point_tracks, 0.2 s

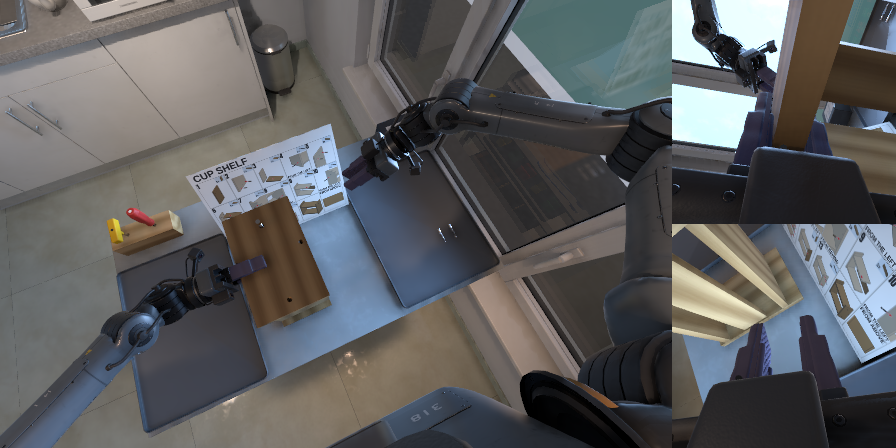R 34 -111 714, -69 45 57, -11 -85 52, 27. L -164 89 633, 92 -38 13, 0 33 94, 20. Base. Camera 949, 0 -33 -94
0: (387.3, 149.4, 0.646)
1: (350.2, 185.4, 0.702)
2: (347.7, 171.0, 0.727)
10: (206.9, 285.8, 0.618)
11: (262.3, 265.1, 0.652)
12: (257.8, 261.5, 0.614)
base: (0.000, 0.000, 0.000)

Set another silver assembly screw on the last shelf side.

0: (401.4, 148.1, 0.659)
1: (364.9, 183.1, 0.722)
2: (363.9, 169.6, 0.749)
10: (206.9, 285.7, 0.618)
11: (261.2, 264.2, 0.643)
12: (259.0, 262.5, 0.624)
